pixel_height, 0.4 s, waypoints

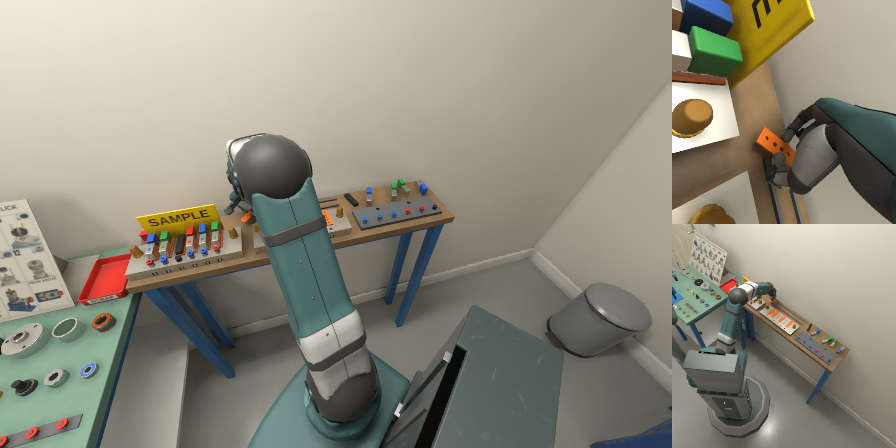R -284 576 644, 22 97 11, -75 10 65, 10, tips 18 29 107, 19 63 108, 6 45 63. Base. Head -53 44. Camera 600, 0 69 72, 100 0 0

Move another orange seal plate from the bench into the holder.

R280206028495451460490t500506497i501492496m500500500 B500500500
